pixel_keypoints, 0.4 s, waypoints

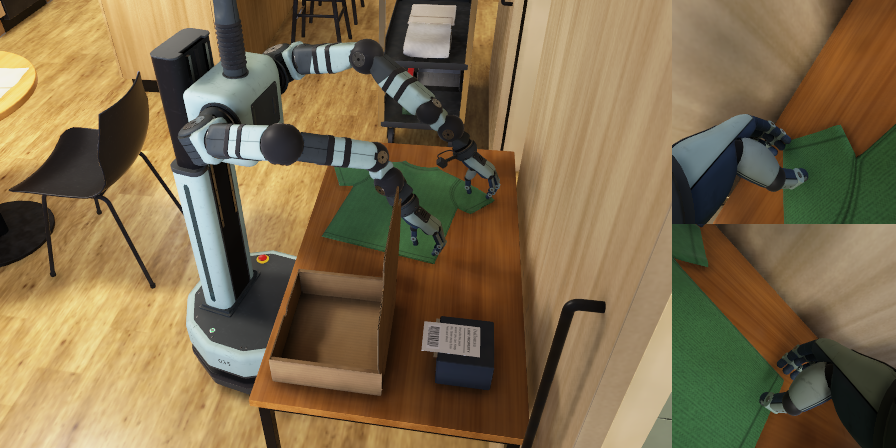R 222 50 1523, 3 76 65, 92 23 -32, 39, tips 12 14 105, 18 65 105, 3 65 106, -10 66 102. L 390 -86 1681, 4 76 65, -93 -22 31, 39, tips 12 -14 105, 18 -65 105, 4 -65 105, -10 -66 102. Base. Camera 1869, -4 -76 -65

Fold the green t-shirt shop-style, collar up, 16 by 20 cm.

R591479507577530506597538508t500500500i500500500m500499500r500500500 L645404505628454506653462504t500500500i500500500m500499500r500500500 B500500500
